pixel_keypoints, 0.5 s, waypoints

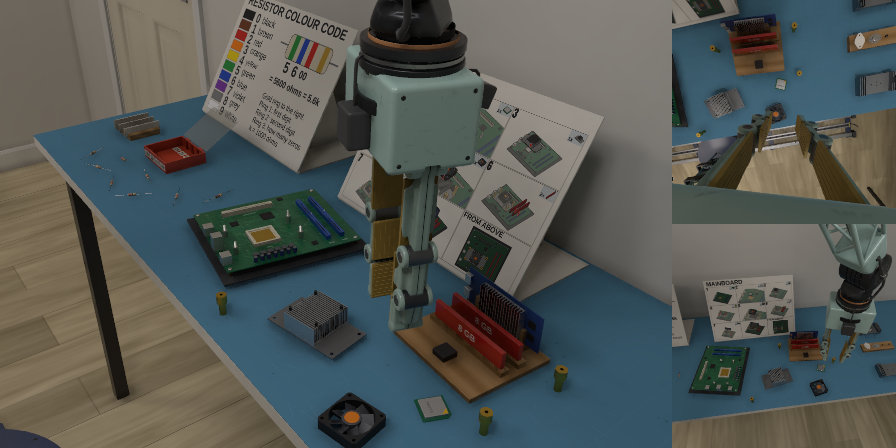R 61 68 715, -1 86 51, 30 49 -82, 48. Camera 632, 0 -86 -51

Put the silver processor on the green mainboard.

R606517598587626587610682592
